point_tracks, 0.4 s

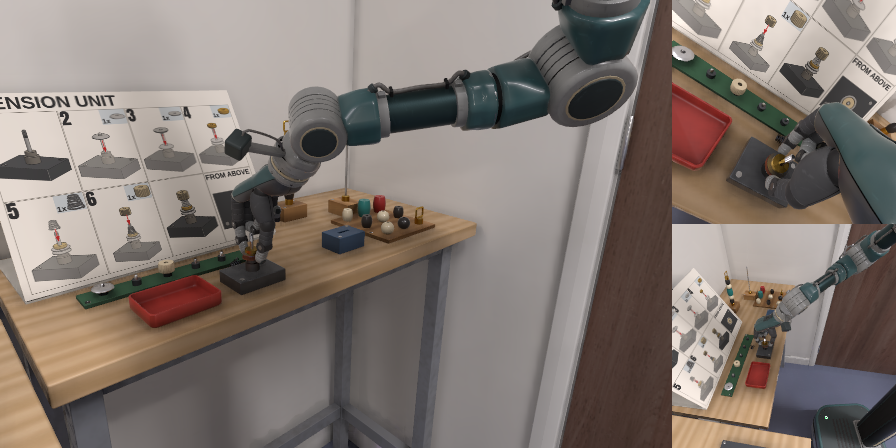R -125 37 681, -9 96 28, -69 -27 67, 15, tips 15 25 125, 15 66 126, 7 44 75, -9 40 66, -21 39 60. Base. Camera 1154, 2 -95 -31
0: (254.5, 168.4, 0.648)
1: (257.6, 251.7, 0.670)
2: (244.3, 244.6, 0.693)
3: (0.015, 0.025, 0.125)
4: (0.015, 0.066, 0.126)
5: (0.007, 0.044, 0.075)
6: (-0.009, 0.040, 0.066)
7: (-0.021, 0.039, 0.060)
base: (0.000, 0.000, 0.000)

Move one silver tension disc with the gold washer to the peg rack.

0: (254.5, 168.4, 0.648)
1: (254.7, 250.2, 0.674)
2: (247.1, 246.2, 0.688)
3: (0.016, 0.035, 0.123)
4: (0.016, 0.061, 0.124)
5: (0.007, 0.044, 0.070)
6: (-0.009, 0.040, 0.062)
7: (-0.020, 0.039, 0.056)
